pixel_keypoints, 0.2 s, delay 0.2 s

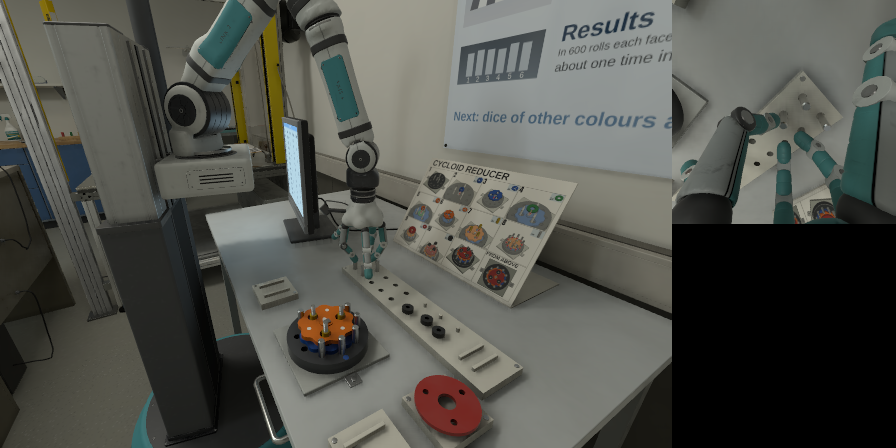R 69 81 776, 3 93 37, 94 -15 30, 26, tips 0 -21 147, 113 -37 129, 12 17 147, -13 17 146, -112 -36 130. Base. Camera 436, -3 -93 -37

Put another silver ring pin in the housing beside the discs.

R526487504516555502535549505t500500500i499500500m500500500r500500500l499499499 B500500500
